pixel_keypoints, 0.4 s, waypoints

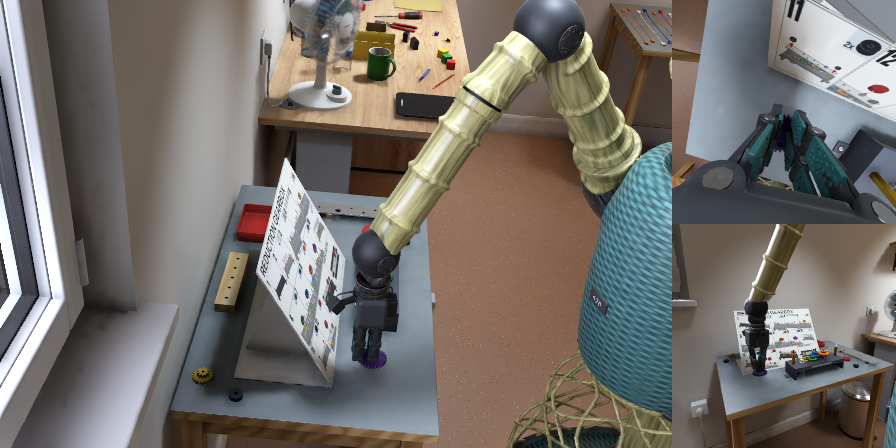R 57 243 1551, -6 83 55, -3 -56 83, 13. Camera 1123, 7 -83 -55

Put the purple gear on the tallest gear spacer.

R539520509534601510533589507
